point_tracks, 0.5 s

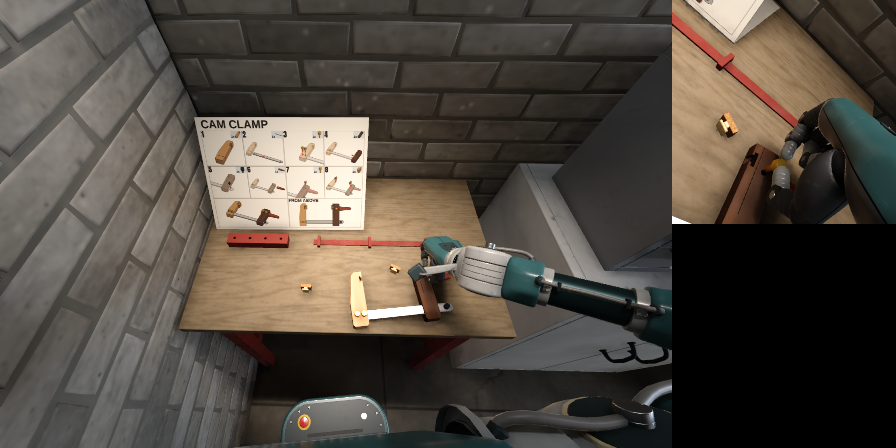R 218 108 676, 0 59 81, -8 -80 59, 2, tips 18 33 107, 19 56 108, 7 44 68, -10 42 60, -22 40 54. Base. Head -5 55. Camera 675, 0 -57 -82
0: (440.9, 241.2, 0.579)
1: (427.0, 272.2, 0.669)
2: (424.6, 264.1, 0.682)
3: (0.018, 0.033, 0.107)
4: (0.019, 0.056, 0.108)
5: (0.007, 0.044, 0.068)
6: (-0.010, 0.042, 0.060)
7: (-0.022, 0.040, 0.054)
base: (0.000, 0.000, 0.000)
head: (-0.083, 0.963)

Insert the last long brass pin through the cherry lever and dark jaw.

0: (437.4, 245.6, 0.584)
1: (427.2, 273.6, 0.678)
2: (425.1, 266.1, 0.689)
3: (0.018, 0.035, 0.106)
4: (0.019, 0.053, 0.106)
